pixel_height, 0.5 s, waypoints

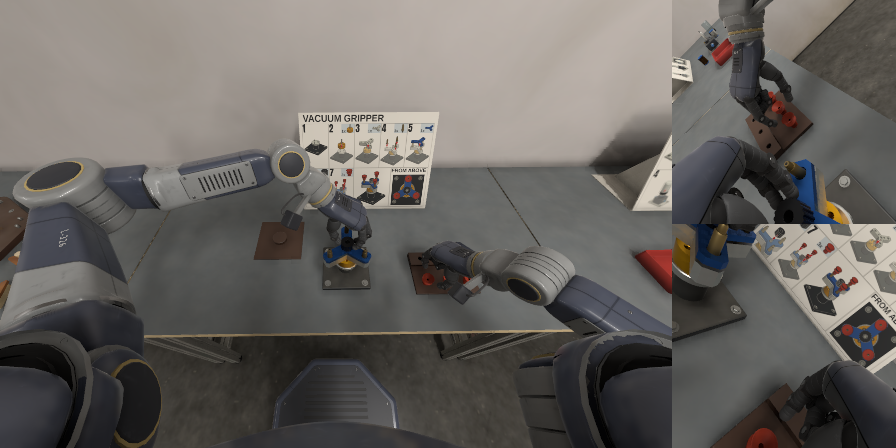R 244 522 246, 0 100 0, -39 0 92, 27, tips 15 18 124, 15 76 126, 6 44 74, -10 40 66, -22 39 59. L 26 447 295, 0 100 0, -99 0 15, 26, tips 15 -26 125, 24 -67 126, 6 -68 126, -10 -41 66, -21 -39 59. Base. Head 0 52. Camera 587, 0 79 61, 100 0 0

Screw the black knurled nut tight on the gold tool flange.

R432273065500500500499t500500500i500500500m500500500r500500500l500500500 L346241138500514500481t503469488i498517494m500514494r500500497l500500497 B500500500
